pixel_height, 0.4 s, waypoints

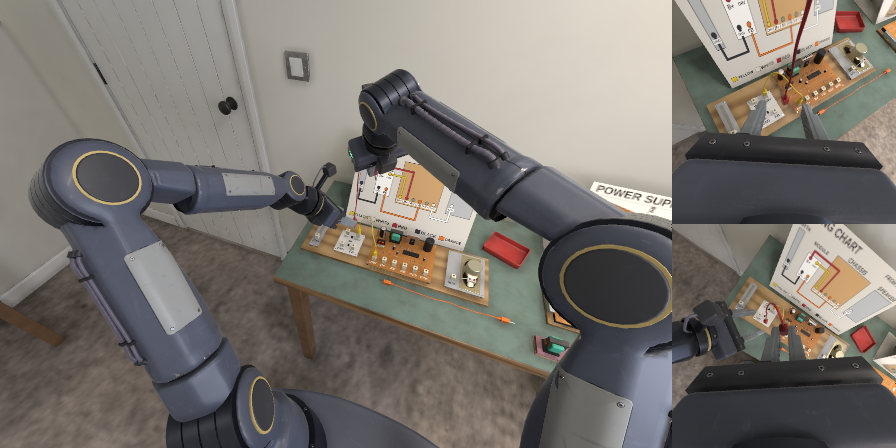R 86 355 511, 5 86 51, 95 -20 26, 11. L 25 527 535, 59 71 38, 56 -2 -83, 50. Base. Camera 735, 0 72 69, 100 0 0

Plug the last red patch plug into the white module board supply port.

R374168379500500500489 L351220182497500497485 B500500500
